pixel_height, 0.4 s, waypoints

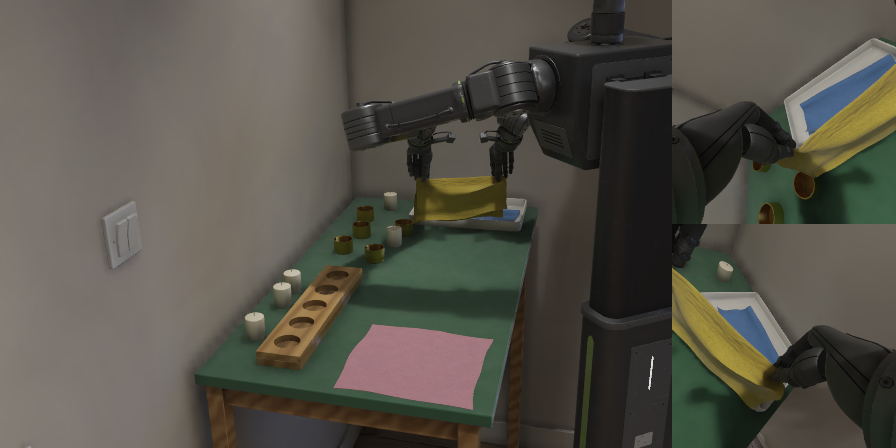R 400 591 1909, 0 100 0, -8 0 100, 0, tips 13 34 105, 18 43 106, 2 40 107, -11 38 103, -24 40 92. L 211 591 1925, 0 100 0, -10 0 -100, 0, tips 9 -35 105, 18 -41 105, 3 -43 107, -10 -38 102, -23 -40 92. Base. Camera 749, -2 35 94, 100 5 0

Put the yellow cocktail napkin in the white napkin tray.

R498196097500513500500t504534481i497480490m503488493r500500500l500500500 L429192097500524500500t507467482i497519490m502514493r500499500l500500500
